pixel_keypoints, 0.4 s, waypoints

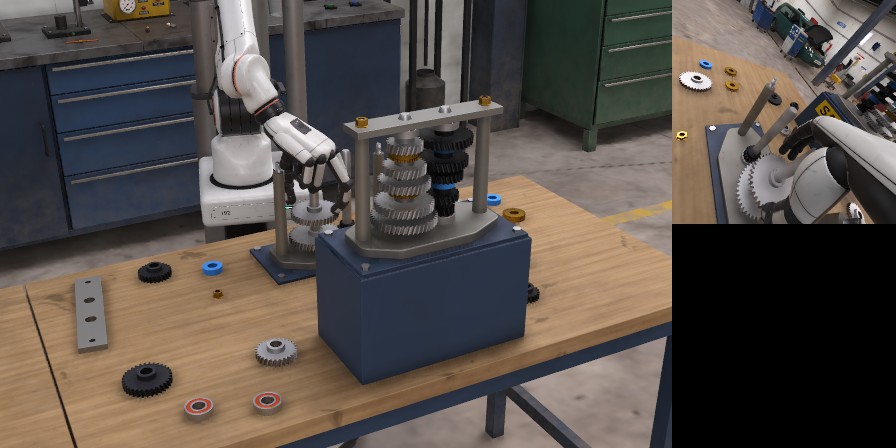R -47 -51 1857, 2 91 42, 91 16 -39, 87, tips 22 13 177, 34 122 178, 9 122 178, -15 61 79, -32 60 72. Base. Camera 1676, -2 -90 -43

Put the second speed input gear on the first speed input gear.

R475382500449455503505469498t500486500i500512500m500511501r500497509l501497507 B500500500
